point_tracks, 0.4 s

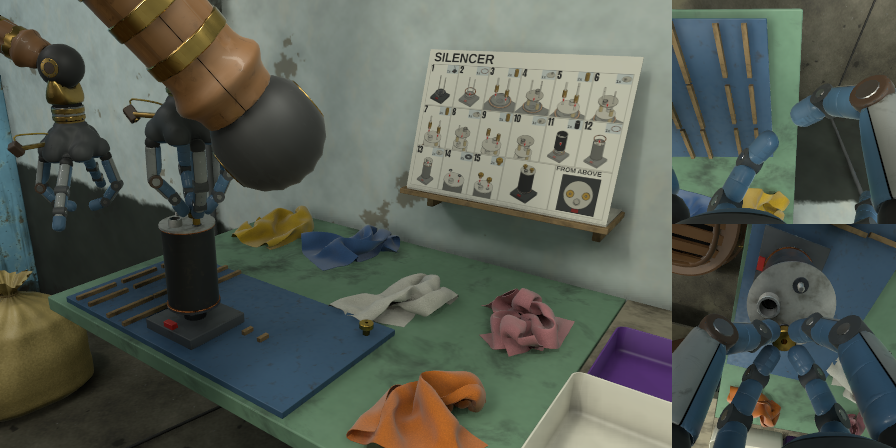R -234 -32 968, 0 94 33, 91 -14 40, 19, tips 0 -19 179, 19 1 179, 0 20 180, -19 0 179. L -514 -30 1190, 0 94 33, -99 4 -11, 24, tips 0 22 163, 146 0 157, 0 -22 163, -146 0 158. Base. Camera 540, 0 -94 -33
0: (188.1, 131.6, 0.928)
1: (182.0, 205.0, 0.961)
2: (205.5, 202.2, 0.976)
3: (0.000, -0.019, 0.179)
4: (0.019, 0.001, 0.179)
5: (0.000, 0.020, 0.180)
6: (-0.019, 0.000, 0.179)
10: (73.6, 150.4, 1.150)
11: (71.3, 208.9, 1.188)
12: (93.8, 208.0, 1.192)
13: (0.000, 0.022, 0.163)
14: (0.146, 0.000, 0.157)
15: (0.000, -0.022, 0.163)
16: (-0.146, 0.000, 0.158)
base: (0.000, 0.000, 0.000)

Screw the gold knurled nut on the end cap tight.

0: (187.9, 134.1, 0.929)
1: (185.3, 204.4, 0.977)
2: (203.1, 207.5, 0.962)
3: (0.000, -0.018, 0.179)
4: (0.020, 0.001, 0.180)
5: (0.000, 0.018, 0.179)
6: (-0.017, -0.001, 0.178)
10: (73.7, 150.4, 1.150)
11: (71.3, 208.9, 1.187)
12: (93.9, 208.0, 1.192)
14: (0.145, 0.000, 0.158)
16: (-0.145, 0.000, 0.158)
